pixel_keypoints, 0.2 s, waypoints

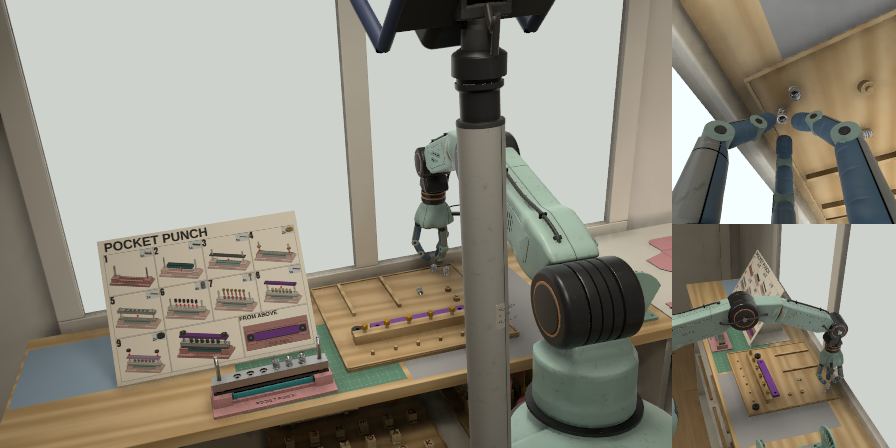R 250 80 1664, 7 92 39, -63 35 -70, 19, tips 0 -18 147, 15 9 146, -15 9 147. Base. Camera 787, -7 -92 -38

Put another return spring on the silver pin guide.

R596481501601541502592552499t500500500i500500500m500500500 B500500500
